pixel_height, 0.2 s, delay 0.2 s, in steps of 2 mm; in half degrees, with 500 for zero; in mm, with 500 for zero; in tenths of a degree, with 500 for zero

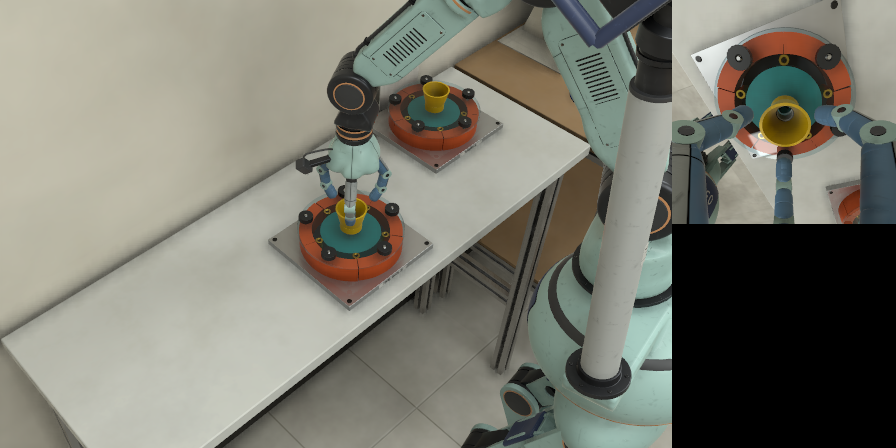R 35 976 997, 0 100 0, 9 0 100, 67, tips 0 -42 147, 36 21 147, -36 21 147. Base. Camera 1932, 0 72 69, 100 -1 0

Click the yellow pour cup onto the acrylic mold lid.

R350205472500500500501t500500500i500500500m500500500 B500500500
